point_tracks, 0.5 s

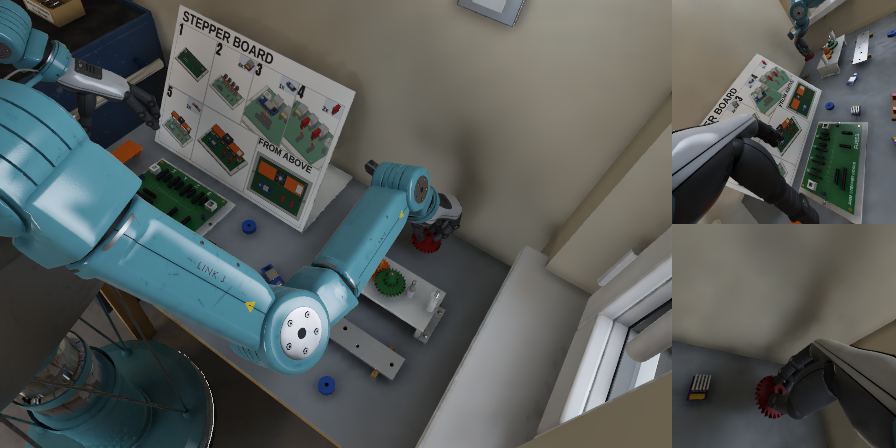R 174 18 872, -6 57 82, 93 -26 25, 11, tips 15 32 124, 22 58 125, 4 59 125. L -389 -174 834, -7 58 81, -95 22 -24, 96, tips 15 12 123, 21 -106 124, 4 -106 125. Base. Camera 786, 7 -58 -81
0: (444.0, 192.5, 0.774)
1: (420.3, 234.7, 0.868)
2: (434.8, 230.4, 0.875)
3: (0.015, 0.032, 0.124)
4: (0.022, 0.058, 0.125)
5: (0.004, 0.059, 0.125)
10: (96.2, 70.2, 0.737)
11: (84.9, 132.0, 0.821)
12: (152.9, 121.2, 0.848)
13: (0.015, 0.012, 0.123)
14: (0.021, -0.106, 0.124)
15: (0.004, -0.106, 0.125)
base: (0.000, 0.000, 0.000)

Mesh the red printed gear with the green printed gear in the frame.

0: (449.8, 200.6, 0.715)
1: (426.3, 244.8, 0.809)
2: (435.3, 240.3, 0.816)
3: (0.016, 0.044, 0.121)
4: (0.021, 0.050, 0.123)
5: (0.004, 0.055, 0.124)
